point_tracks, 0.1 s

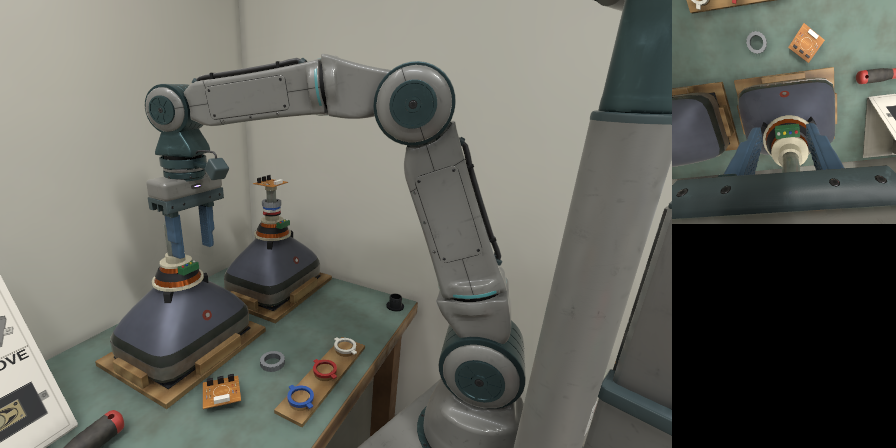R -244 35 654, -2 94 34, -53 28 -80, 50. Camera 1247, 2 -94 -33
0: (184.4, 174.8, 0.613)
1: (208.6, 237.3, 0.682)
2: (174.8, 250.4, 0.626)

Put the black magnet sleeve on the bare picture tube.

0: (201.8, 177.8, 0.622)
1: (225.2, 239.0, 0.691)
2: (190.0, 251.1, 0.640)
